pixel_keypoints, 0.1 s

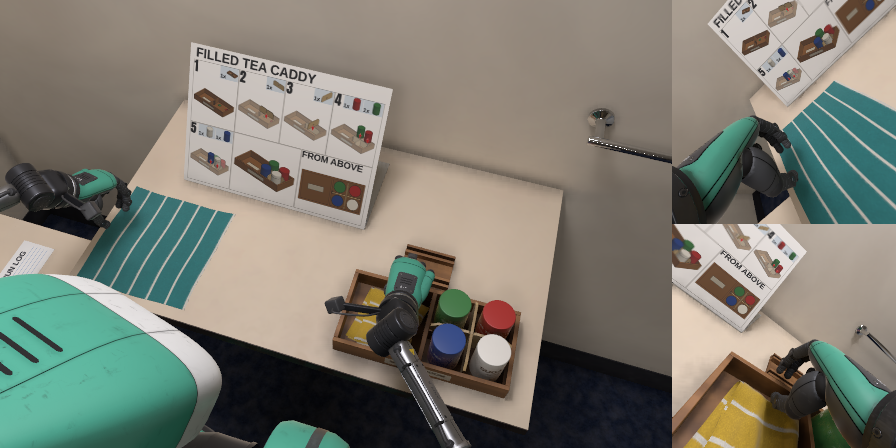R 123 112 1161, 12 24 96, 28 -94 20, 28, tips 15 25 124, 24 68 126, 6 68 125, -10 40 66, -21 39 59. L -441 -21 1219, 0 57 82, -46 73 -50, 34, tips 15 -22 124, 24 -71 125, 6 -71 126, -10 -40 66, -21 -39 60. Base. Camera 1072, 0 -57 -82

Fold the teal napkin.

R563571499561607499567565500t500500500m500500500r500500500l501500499 L259426500269500498288466501t500500500i500500500m500500500l500500500 B500500500
